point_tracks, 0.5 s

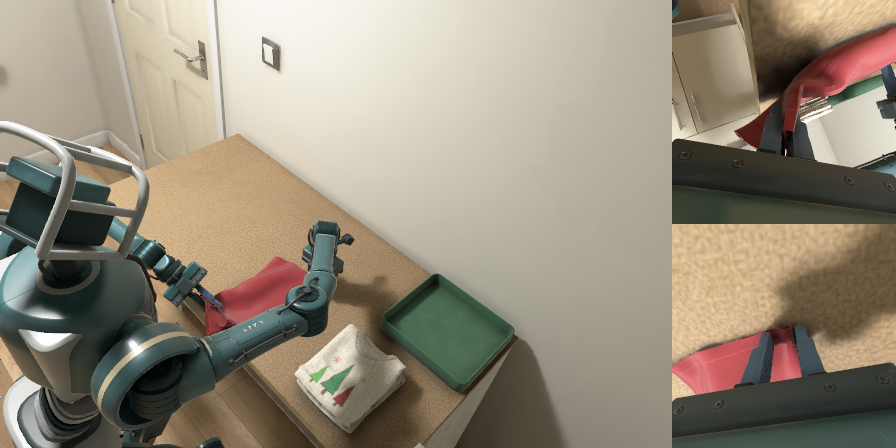R -45 163 1422, -10 67 74, 77 52 -37, 26. L -310 213 1283, 73 65 19, 64 -76 12, 7. Base. Camera 1097, 9 -73 -67
0: (322.4, 254.0, 1.334)
1: (312.9, 275.7, 1.431)
2: (325.3, 284.9, 1.414)
10: (177.3, 276.3, 1.261)
11: (217.9, 301.9, 1.285)
12: (210.8, 310.0, 1.282)
base: (0.000, 0.000, 0.000)

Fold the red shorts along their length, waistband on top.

0: (320.8, 253.3, 1.338)
1: (314.7, 277.4, 1.430)
2: (320.0, 281.4, 1.423)
10: (177.3, 276.2, 1.261)
11: (217.8, 301.8, 1.285)
12: (210.9, 309.9, 1.282)
